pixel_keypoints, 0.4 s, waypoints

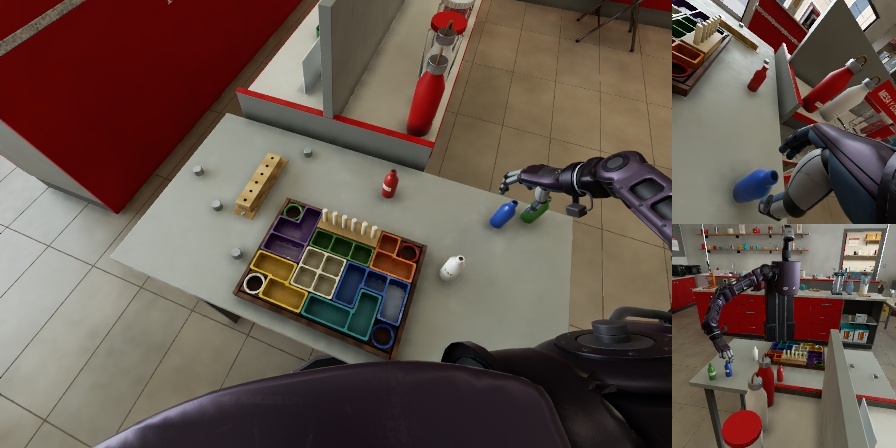R 414 -57 704, 0 48 88, -61 -69 38, 55, tips 13 6 104, 20 73 105, 5 73 105, -9 33 56, -18 33 50. Base. Camera 700, 0 -48 -88

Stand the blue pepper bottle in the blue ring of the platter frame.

R698432565684495555656460556t500500500i500500500m500500500r500500500l500500500 B500500500
